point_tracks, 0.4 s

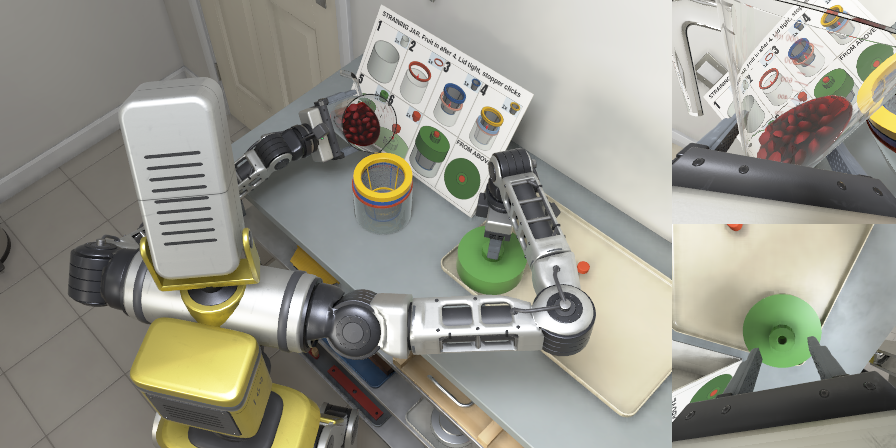R 311 27 1330, 7 58 81, -27 79 -55, 64. L 46 -228 1479, 83 -39 40, 29 91 29, 100. Base. Camera 1229, -7 -58 -81
0: (503.0, 199.1, 1.233)
1: (498.1, 219.7, 1.353)
2: (491.9, 254.6, 1.307)
10: (309.5, 136.4, 1.431)
11: (363.9, 143.8, 1.497)
12: (348.4, 90.5, 1.462)
base: (0.000, 0.000, 0.000)

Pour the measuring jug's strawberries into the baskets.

0: (503.1, 199.2, 1.233)
1: (498.2, 219.8, 1.353)
2: (491.9, 254.6, 1.307)
10: (310.6, 137.0, 1.427)
11: (363.9, 140.7, 1.492)
12: (350.7, 94.2, 1.459)
